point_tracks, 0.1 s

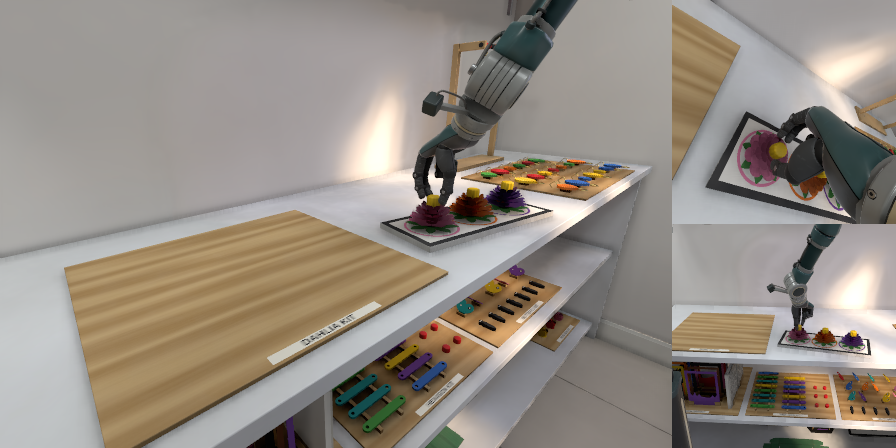R 189 -57 670, 2 94 35, -39 -31 87, 35, tips 15 22 124, 24 72 125, 6 72 125, -10 40 66, -21 40 59. Base. Camera 261, -2 -94 -35
0: (438.2, 129.4, 0.628)
1: (442.2, 197.1, 0.646)
2: (424.1, 190.3, 0.693)
3: (0.015, 0.022, 0.124)
4: (0.024, 0.072, 0.125)
5: (0.006, 0.072, 0.125)
6: (-0.010, 0.040, 0.066)
7: (-0.021, 0.040, 0.059)
base: (0.000, 0.000, 0.000)

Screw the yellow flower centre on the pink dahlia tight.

0: (437.2, 129.8, 0.629)
1: (441.1, 197.5, 0.646)
2: (423.2, 190.6, 0.694)
4: (0.024, 0.071, 0.125)
